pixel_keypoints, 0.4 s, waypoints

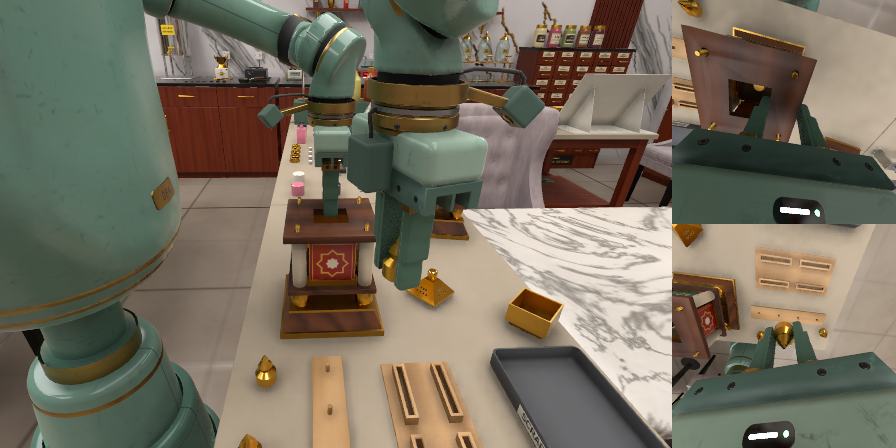R 53 35 326, -2 90 44, 40 42 -82, 25. L -10 -34 572, -2 90 44, -6 -44 89, 39. Base. Camera 386, 2 -90 -44

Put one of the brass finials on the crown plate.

R575350500549541493572575508 L494350502492458494494478509 B500500500
